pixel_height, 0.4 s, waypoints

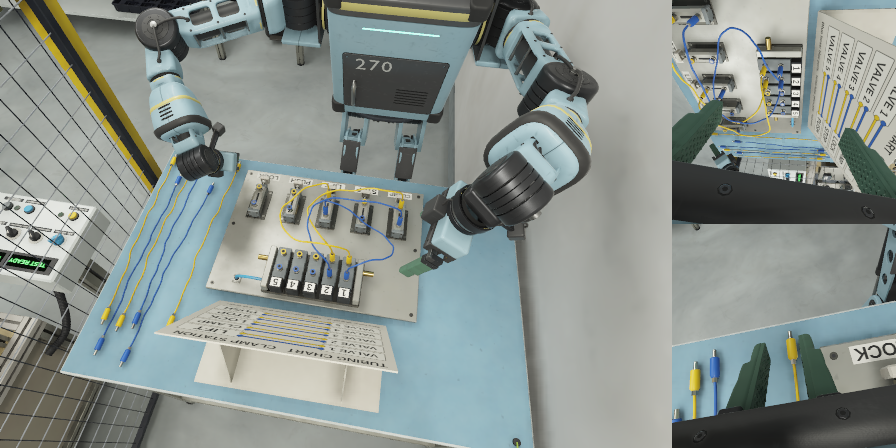R -300 833 722, 10 71 70, 99 1 -14, 28. L 148 565 305, -35 93 14, -40 -1 -92, 110. Base. Camera 911, 1 86 51, 100 -1 0

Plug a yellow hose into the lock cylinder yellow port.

R236166007501506500500 L418240346 B500500500
